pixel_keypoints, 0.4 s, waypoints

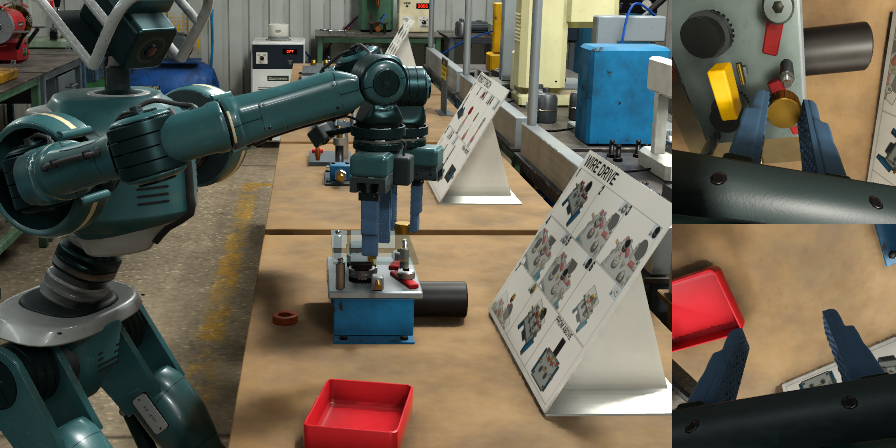R 53 21 1461, -1 97 23, 26 -23 94, 61. L 103 -2 1720, 0 97 24, 95 8 -29, 25. Base. Camera 554, 1 -97 -23

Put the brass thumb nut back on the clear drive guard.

R540387500 L569400509574513511561512507 B500500500
